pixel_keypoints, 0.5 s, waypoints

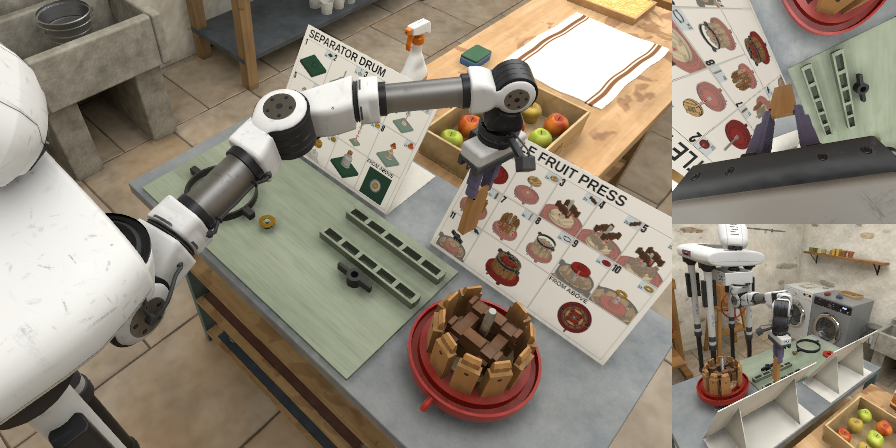R 270 -69 989, -3 65 76, -83 41 -38, 29. Base. Camera 931, 2 -66 -75

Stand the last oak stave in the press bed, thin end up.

R692449417677524413667519436 B500500500
